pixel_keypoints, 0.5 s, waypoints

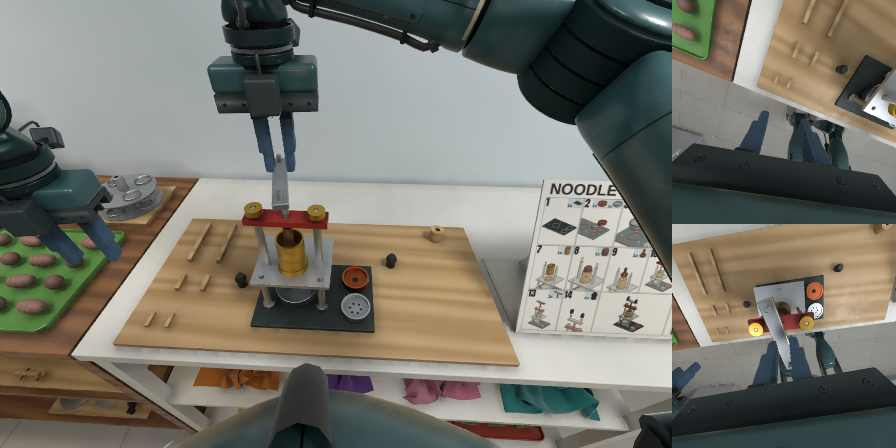R -76 -85 376, 1 74 68, 100 -3 3, 16. L -343 40 391, -1 73 69, 99 -8 9, 42. Base. Camera 538, 0 -73 -68

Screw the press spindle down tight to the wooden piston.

R426254506419404505464402507 L193435499 B500500500
